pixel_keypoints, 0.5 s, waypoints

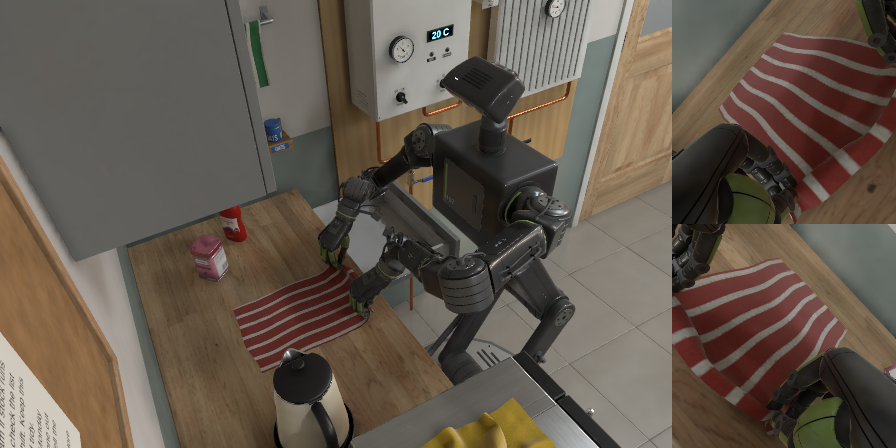R 8 113 1530, 10 78 62, -75 47 -47, 0, tips 16 47 121, 24 56 126, 4 54 125, -12 49 121, -27 51 109. L 81 218 1394, 11 77 63, 98 -17 4, 0, tips 17 -47 121, 20 -59 126, 4 -52 124, -12 -52 121, -28 -54 109. Base. Camera 2002, -9 -78 -62

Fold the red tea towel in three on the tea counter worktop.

R484503482493548483488554483t503523487i495481491m501492496r500500500l500500500 L512569478521615480514617481t502477487i500521492m501505498r500501500l500500500
